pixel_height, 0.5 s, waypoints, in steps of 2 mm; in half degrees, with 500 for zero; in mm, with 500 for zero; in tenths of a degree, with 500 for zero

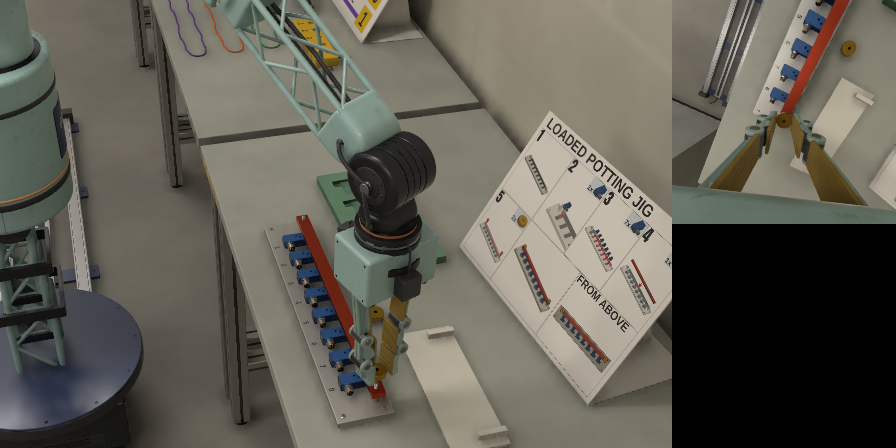R 85 1016 1007, 0 100 0, 83 0 56, 29. Base. Camera 1957, 1 60 80, 100 -2 0

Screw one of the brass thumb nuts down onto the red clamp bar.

R377364467500500500486 B500500500
